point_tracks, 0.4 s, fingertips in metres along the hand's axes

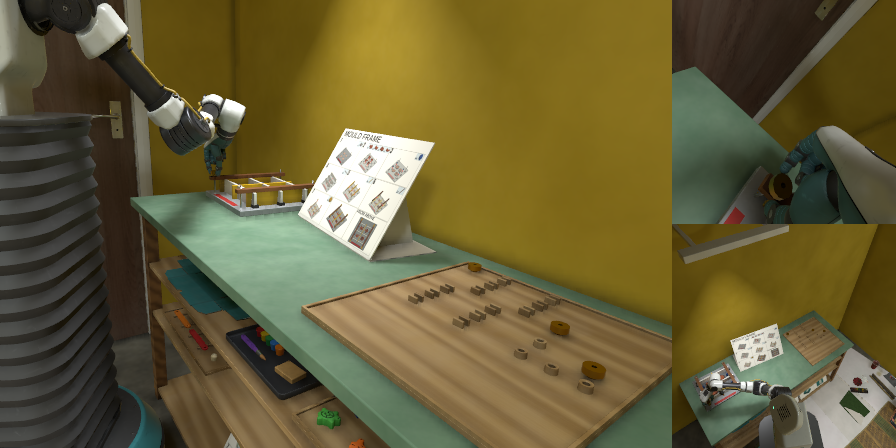R -415 -180 1502, -4 96 27, -69 -22 69, 20, tips 15 22 124, 15 72 126, 7 43 74, -10 40 66, -21 39 60. Base. Camera 1126, 5 -96 -27
0: (211.8, 134.4, 1.470)
1: (216.1, 171.0, 1.488)
2: (210.2, 169.4, 1.516)
3 thumb: (0.015, 0.022, 0.124)
4 index: (0.015, 0.072, 0.126)
5 middle: (0.007, 0.043, 0.074)
6 ring: (-0.010, 0.040, 0.066)
7 little: (-0.021, 0.039, 0.060)
base: (0.000, 0.000, 0.000)

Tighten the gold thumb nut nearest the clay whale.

0: (212.3, 134.1, 1.471)
1: (219.3, 170.2, 1.502)
2: (207.6, 169.6, 1.504)
5 middle: (0.006, 0.044, 0.074)
7 little: (-0.021, 0.039, 0.059)
